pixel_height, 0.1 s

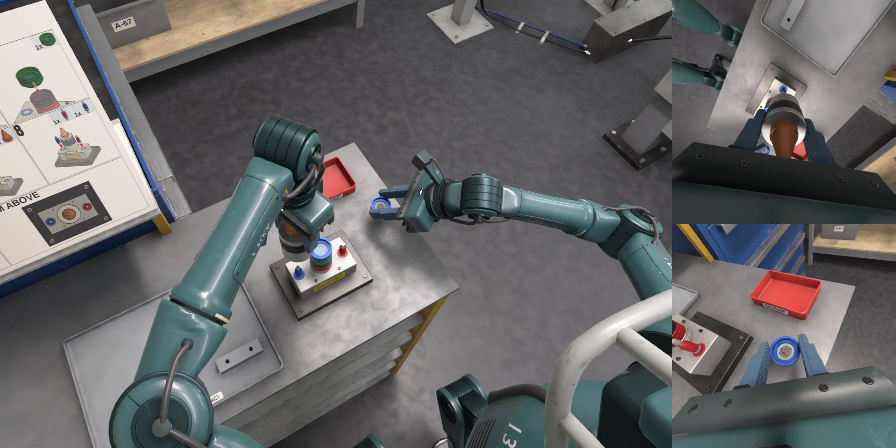R 103 785 471, -70 64 31, 42 1 91, 39. L -48 637 330, 0 100 0, -75 0 66, 51. Base. Camera 845, 2 88 48, 100 -2 0

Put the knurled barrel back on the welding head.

R380203060500500500497 L314228198500503500490 B500500500
